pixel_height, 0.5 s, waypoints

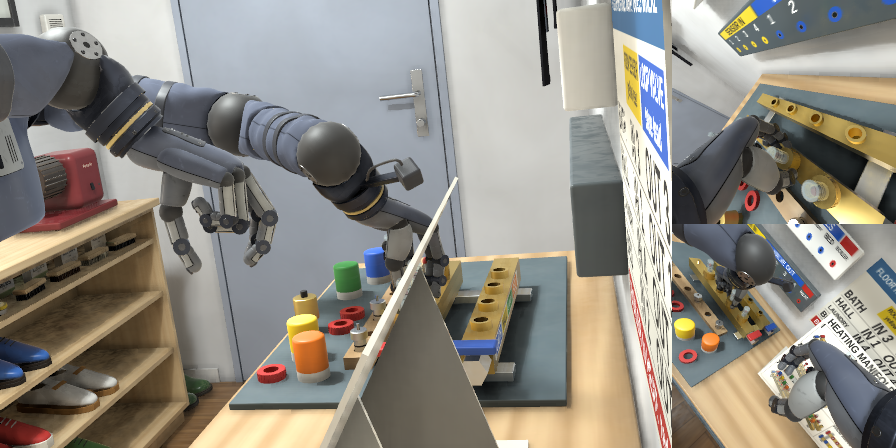R -137 185 790, 0 100 1, 100 0 8, 40, tips 15 19 124, 24 74 125, 7 74 125, -10 40 66, -22 39 59. L 61 318 1013, 0 100 -1, -71 0 -70, 30, tips 14 -24 124, 24 -69 125, 6 -70 125, -10 -40 66, -21 -39 59. Base. Camera 399, -3 21 98, 99 14 0

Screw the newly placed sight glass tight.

R222254214500500500501t499500499i500500500m500500500r500500500l500500500 L418291080501546500481t501485497i499507499m500507499r500500494l501500496 B500500500
